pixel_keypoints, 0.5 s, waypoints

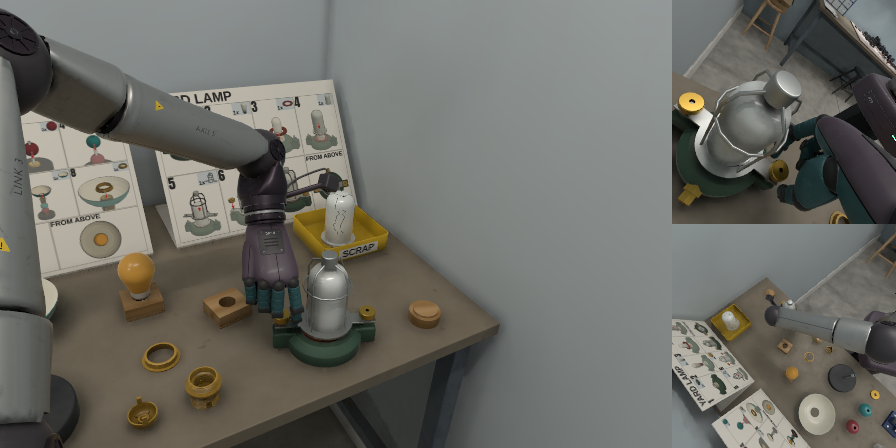R -81 133 748, -6 86 50, 26 50 -83, 12, tips 2 28 124, 29 65 126, 6 45 70, -10 42 61, -22 41 56. Camera 558, 6 -86 -50

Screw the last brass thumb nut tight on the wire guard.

R446530500445624494446637506t508512500i496486497m500500499l500500500
